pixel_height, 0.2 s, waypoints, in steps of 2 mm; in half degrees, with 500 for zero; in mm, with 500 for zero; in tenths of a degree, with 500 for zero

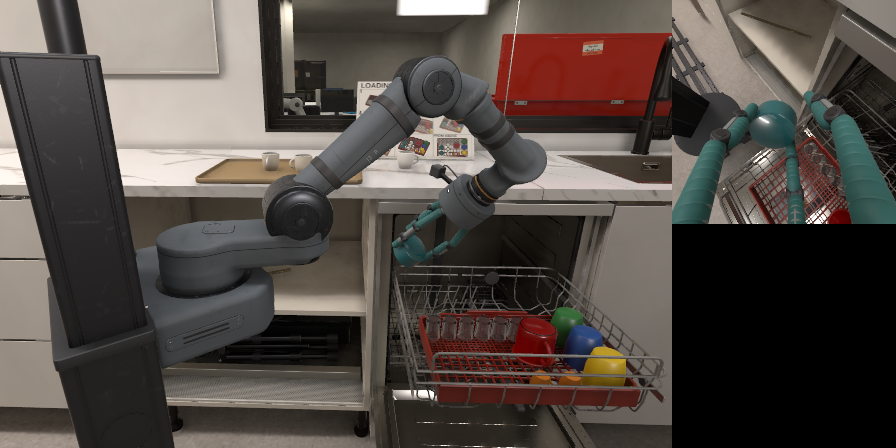R 174 345 862, -54 71 45, 10 -48 87, 80. Base. Camera 958, 0 33 94, 100 0 0

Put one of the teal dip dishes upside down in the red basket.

R426268280475513493461 B500500500
